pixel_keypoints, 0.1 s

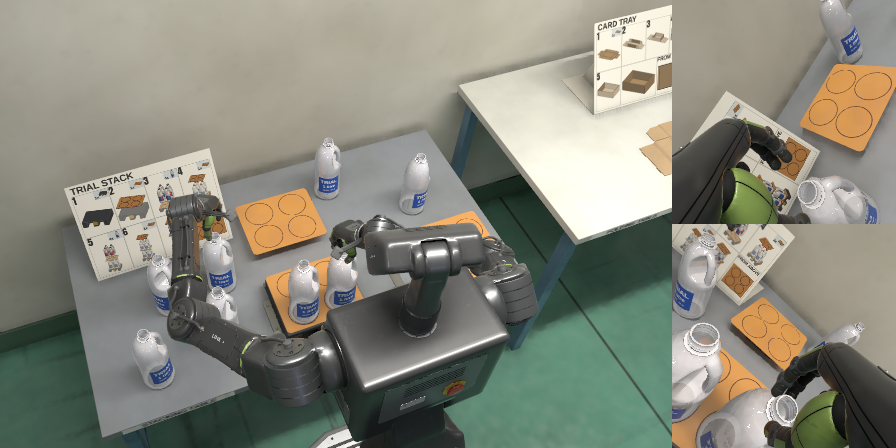R 19 77 1698, -6 61 79, -52 -69 50, 24, tips 15 28 124, 24 65 125, 7 69 125, -10 43 56, -22 42 51. L -330 6 1751, -4 61 79, -13 78 -61, 52, tips 15 -13 125, 24 -80 125, 6 -80 125, -10 -41 66, -21 -39 59. Base. Camera 1684, 4 -61 -79

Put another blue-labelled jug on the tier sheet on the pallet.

R510501500514558496499528504t500484500i500515500m500513500r500499504l500499503 L371459500373520499379484501i500500500m500500500r500500499l500500500
